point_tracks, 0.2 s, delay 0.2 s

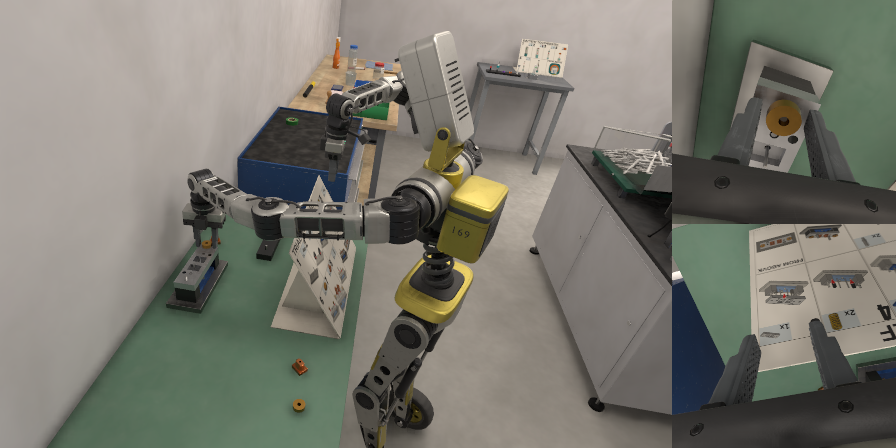R -9 -154 1338, -9 83 55, -14 53 -83, 44. L -387 57 1317, -10 83 55, 99 10 2, 38. Base. Camera 910, 9 -83 -55
0: (335.9, 135.4, 1.272)
1: (333.6, 168.0, 1.364)
2: (330.6, 177.2, 1.311)
10: (203.0, 207.8, 1.251)
11: (215.5, 242.9, 1.317)
12: (196.0, 240.9, 1.316)
base: (0.000, 0.000, 0.000)

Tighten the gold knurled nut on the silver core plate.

0: (335.9, 135.4, 1.272)
1: (333.6, 168.0, 1.365)
2: (330.6, 177.2, 1.311)
10: (203.0, 207.8, 1.251)
11: (209.3, 241.7, 1.319)
12: (202.3, 242.1, 1.315)
